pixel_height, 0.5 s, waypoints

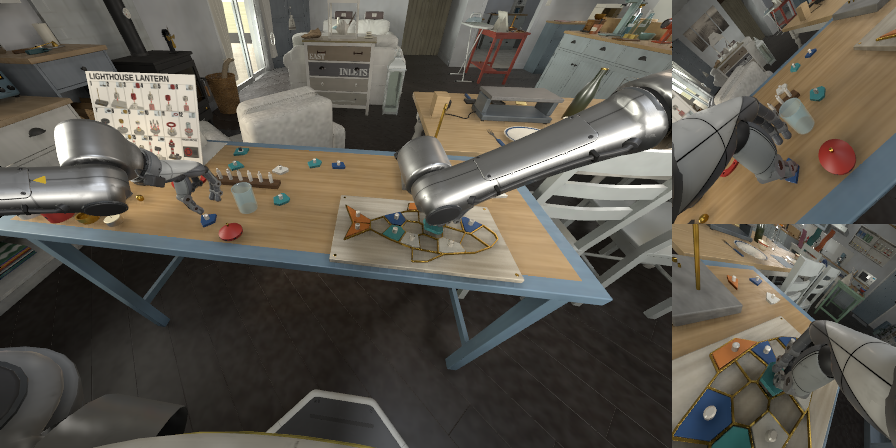R 255 398 405, 2 99 12, 97 -5 23, 1, tips 17 40 134, 26 57 136, 6 57 135, -11 47 60. L -330 372 442, 2 100 5, -33 6 -94, 35, tips 14 -25 134, 26 -76 135, 6 -76 135, -11 -43 71. Base. Head 7 45. Camera 441, 0 71 70, 100 0 0

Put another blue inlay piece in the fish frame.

R435219042500500500499t501513495i497491497m500495497r500499500 L200207036502481500500t500501500i500501500m500500500r500500499 B500500500
